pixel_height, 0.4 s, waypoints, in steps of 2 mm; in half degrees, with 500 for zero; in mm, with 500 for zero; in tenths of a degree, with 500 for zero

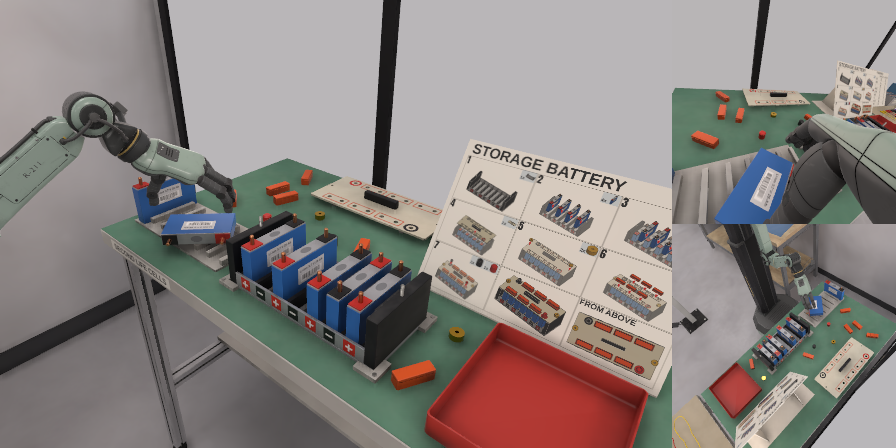R -297 435 862, -2 95 32, 99 -1 11, 115, tips 20 -20 143, 27 130 147, 5 133 145, -16 134 141. Base. Camera 1414, 1 49 87, 100 -2 0

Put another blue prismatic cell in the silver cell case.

R193217468503501500500t499486493i500515489m500513491r500513490 B500500500
